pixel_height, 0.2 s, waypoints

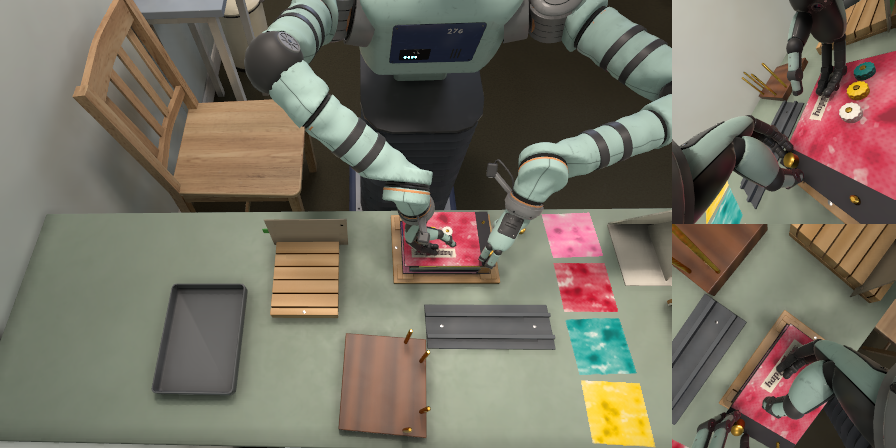R 171 790 341, 80 57 -19, -55 82 13, 36, tips 12 15 104, 20 63 105, 5 64 106. L 269 808 336, 1 100 1, 47 -1 88, 26, tips 12 -20 105, 20 -58 106, 5 -58 105. Base. Camera 883, -5 89 45, 100 5 0

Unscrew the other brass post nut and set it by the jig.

R440246088501500499505t500500500i500500500m500511501 L489251075500602502501t500500500i500500500m500500499
